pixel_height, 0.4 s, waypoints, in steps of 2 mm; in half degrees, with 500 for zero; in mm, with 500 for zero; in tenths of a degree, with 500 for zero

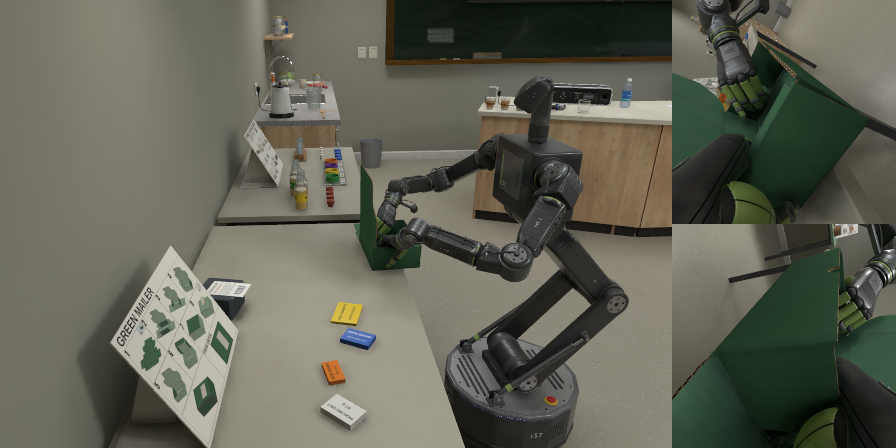R 138 794 1805, -62 78 -10, 11 -4 -99, 0, tips 14 33 122, 18 45 121, 5 45 124, -12 46 121, -27 87 110. L 166 787 1567, -40 91 9, 5 12 -99, 3, tips 16 -43 122, 20 -61 125, 4 -61 124, -13 -61 121, -27 -62 110. Base. Camera 1610, 0 38 93, 100 1 0

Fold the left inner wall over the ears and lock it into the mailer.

R374240402500500498500t505526488i502491495m500491495r500496498l500501499 L386265407496498516497t503470483i500518493m500508497r500505498l502504499 B500500500
